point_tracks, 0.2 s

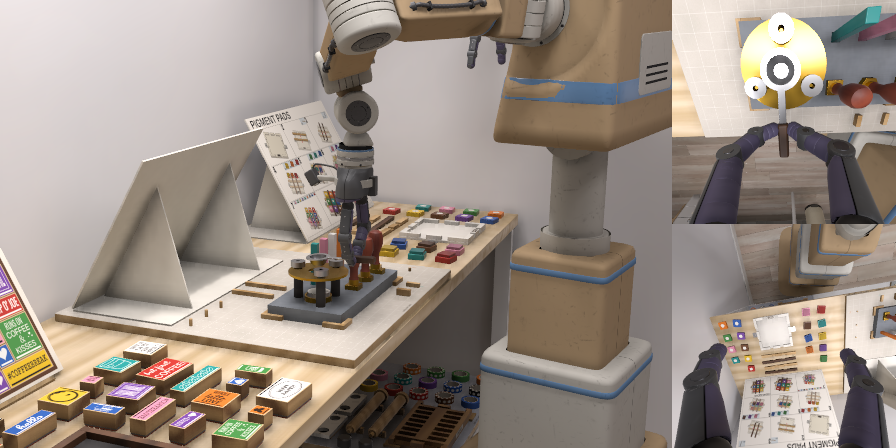R 316 -344 2045, -1 97 23, -56 19 -81, 126, tips 0 -74 146, 0 74 147. L 30 51 1589, -1 97 23, 38 -21 90, 5, tips 0 10 145, 0 -12 146. Base. Camera 540, 1 -97 -23
0: (488.2, -0.1, 2.017)
1: (500.5, 56.9, 2.104)
2: (470.3, 60.6, 1.986)
3: (0.000, -0.074, 0.146)
4: (0.000, 0.074, 0.147)
10: (354.1, 181.9, 1.561)
11: (356.1, 252.6, 1.600)
12: (350.4, 256.3, 1.577)
13: (0.000, 0.010, 0.145)
14: (0.000, -0.012, 0.146)
base: (0.000, 0.000, 0.000)

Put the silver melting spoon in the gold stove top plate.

0: (488.4, -0.2, 2.016)
1: (500.6, 56.8, 2.103)
2: (470.5, 60.5, 1.985)
10: (354.4, 183.7, 1.561)
11: (355.6, 254.7, 1.598)
12: (351.1, 257.7, 1.580)
13: (0.000, -0.011, 0.134)
14: (0.000, 0.020, 0.127)
